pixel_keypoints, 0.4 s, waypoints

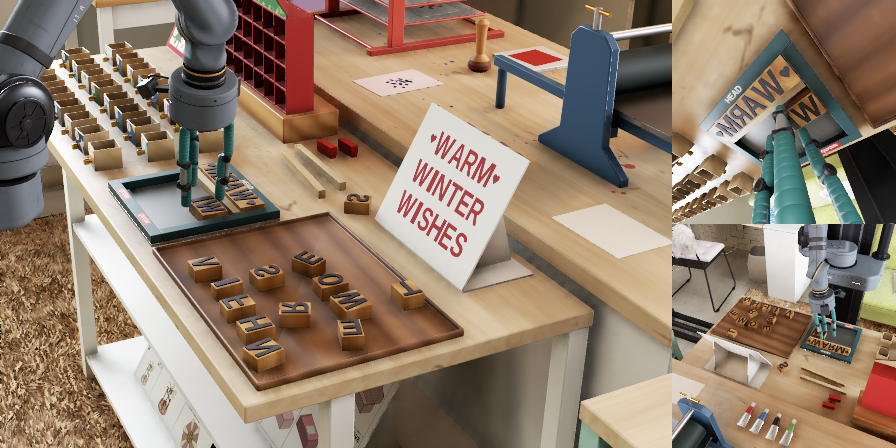R -213 -55 1748, -11 79 60, 43 58 -69, 47. Base. Camera 766, 1 -90 -44

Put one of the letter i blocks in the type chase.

R366350500354425503373468497
